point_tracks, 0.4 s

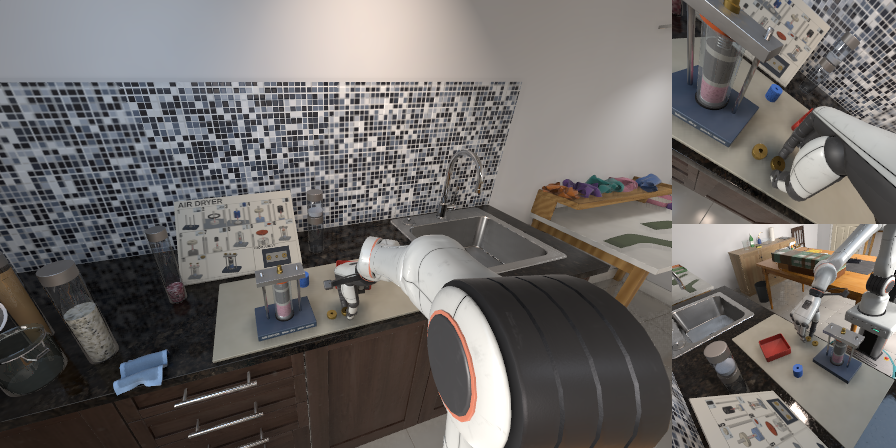R 34 247 816, 0 89 46, -31 -44 85, 12, tips 22 43 176, 22 89 178, 9 64 89, -14 61 79, -31 60 72. Camera 618, 0 -89 -46
0: (347.2, 274.2, 0.761)
1: (348.4, 310.8, 0.803)
2: (344.7, 303.3, 0.830)
3: (0.022, 0.043, 0.176)
4: (0.022, 0.089, 0.178)
5: (0.009, 0.064, 0.089)
6: (-0.014, 0.061, 0.079)
7: (-0.031, 0.060, 0.072)

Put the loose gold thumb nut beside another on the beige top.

0: (347.0, 274.9, 0.762)
1: (347.5, 310.0, 0.809)
2: (345.2, 305.3, 0.826)
3: (0.022, 0.052, 0.174)
4: (0.023, 0.079, 0.176)
5: (0.009, 0.063, 0.090)
6: (-0.015, 0.061, 0.079)
